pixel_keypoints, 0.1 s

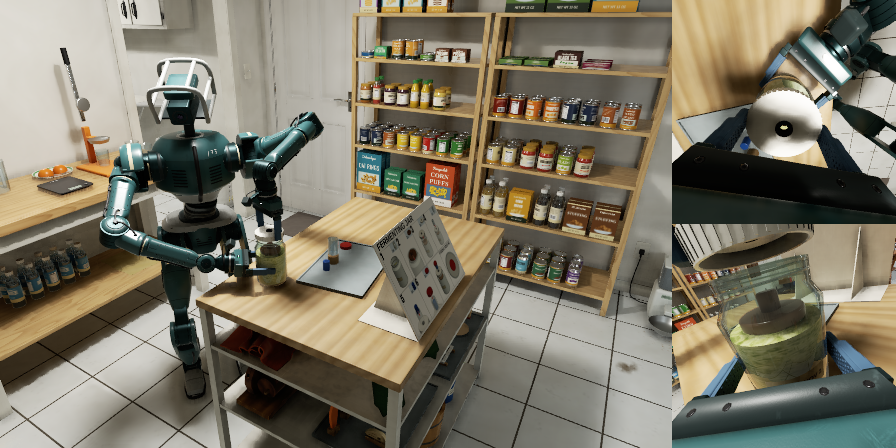R -222 130 1570, 97 1 23, 21 42 -88, 104. L -219 24 1520, 1 91 42, -64 -32 70, 92. Base. Camera 840, -1 -91 -42

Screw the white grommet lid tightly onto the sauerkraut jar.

R398559501432546498436571504 L430463502425506500441521505 B500500500
